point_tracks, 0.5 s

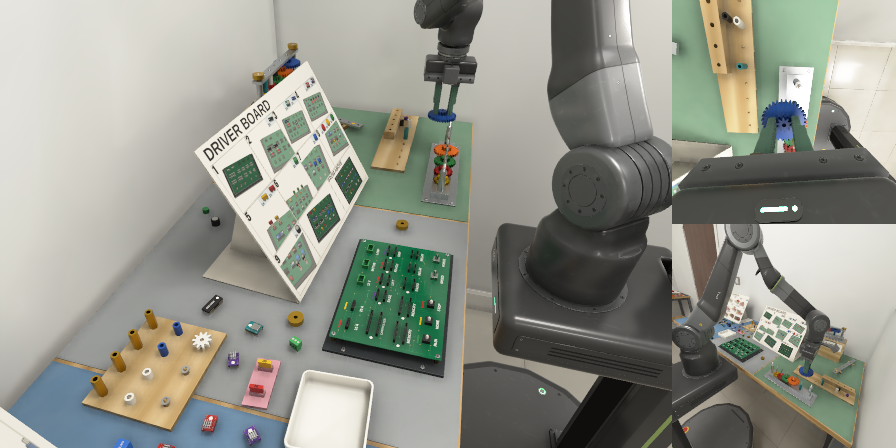R 258 -277 1062, -1 78 62, 99 8 -9, 22. Camera 1372, 1 -79 -62
0: (450.5, 57.4, 0.988)
1: (433.2, 107.5, 1.064)
2: (450.8, 108.5, 1.061)

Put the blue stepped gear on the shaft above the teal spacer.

0: (459.5, 70.7, 0.999)
1: (446.2, 119.6, 1.074)
2: (454.6, 120.3, 1.072)
